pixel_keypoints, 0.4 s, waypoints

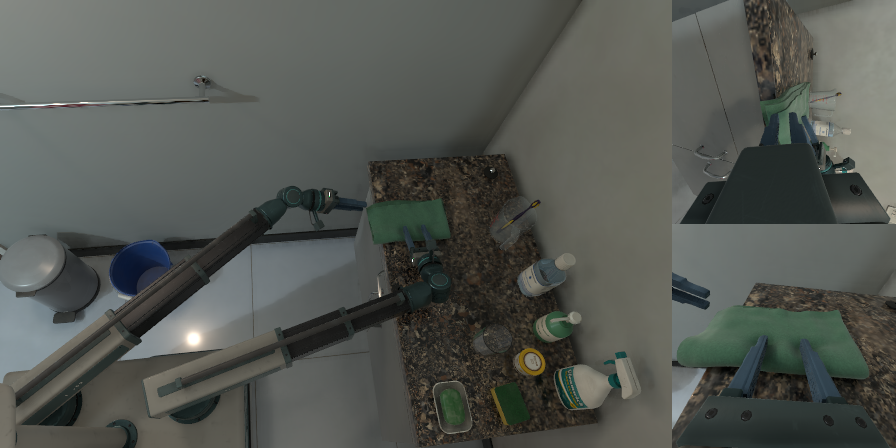R 246 17 1329, -13 -65 75, 99 -7 11, 47. L 79 -56 1341, 90 9 43, 42 -45 -79, 14. Camera 2075, 7 -44 -90

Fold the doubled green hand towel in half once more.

R588547501568508501585506500 L486463499523463499518473498
